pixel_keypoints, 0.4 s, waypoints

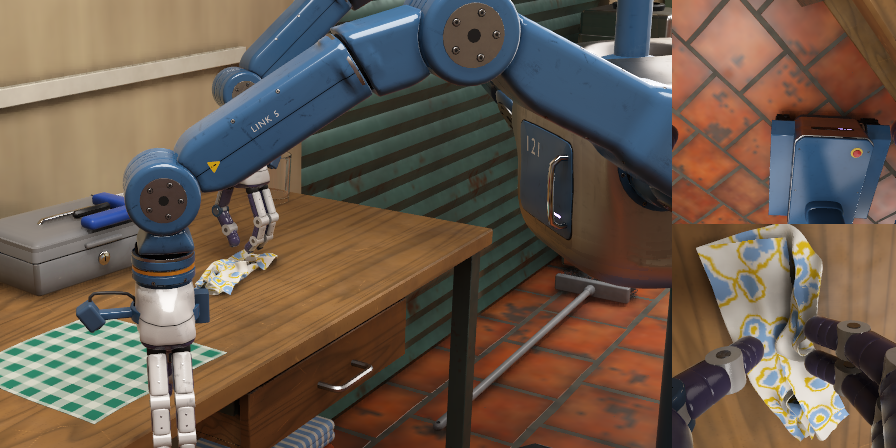R -145 24 1691, 1 96 27, 80 15 -58, 24, tips 0 -21 146, 12 20 147, -12 20 147. L -166 193 1066, -1 96 29, -22 -29 93, 126, tips 0 75 145, 12 -74 147, -12 -74 147. Camera 567, 1 -96 -29

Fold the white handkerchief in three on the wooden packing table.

R427412475408510484431526483t500500500i500500500m500500500 L329619500328741500339840500
